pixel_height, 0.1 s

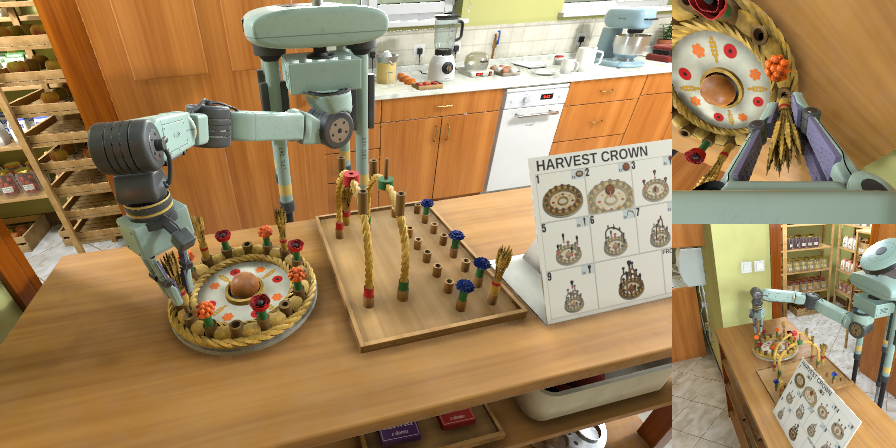R -279 407 454, 0 100 1, -61 0 -79, 18. Base. Camera 522, -2 54 84, 100 4 0

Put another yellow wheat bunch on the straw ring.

R179288111499500500491 B500500500
